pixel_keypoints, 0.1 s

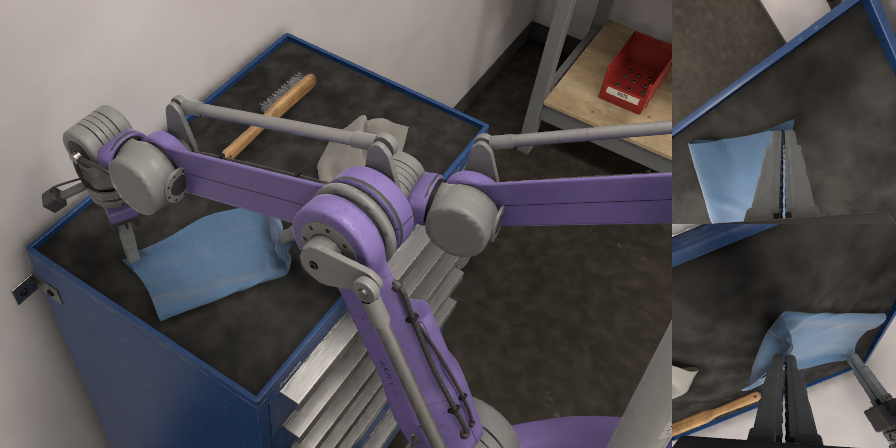R -69 17 1216, -59 27 76, -74 20 -65, 2. L -312 42 1238, -2 64 77, -45 -69 57, 2. Camera 1974, 2 -64 -77

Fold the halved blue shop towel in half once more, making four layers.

R501481500458513499449516501 L281464502294535500297547502
